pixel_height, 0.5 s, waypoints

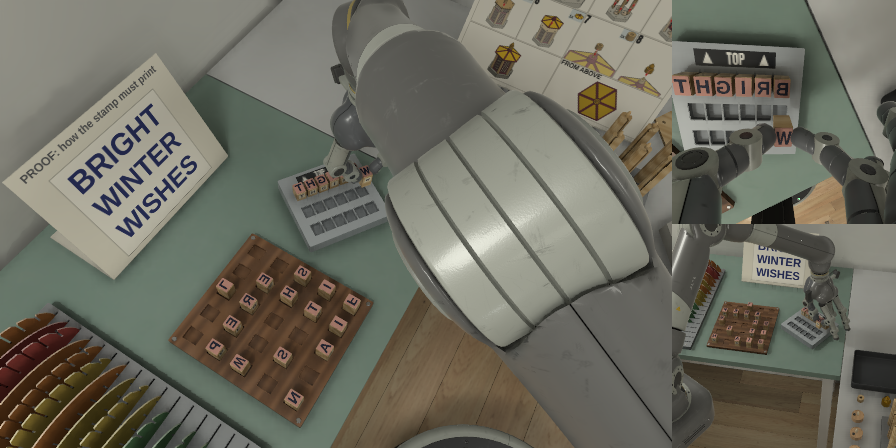R 81 667 484, 7 100 3, 90 -7 43, 13, tips 0 -20 175, 30 95 176, 0 16 177, -30 95 176. Camera 749, 4 87 49, 100 -5 0

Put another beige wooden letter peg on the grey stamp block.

R364168080500500500487t500510496i500500500m500485494r500500500
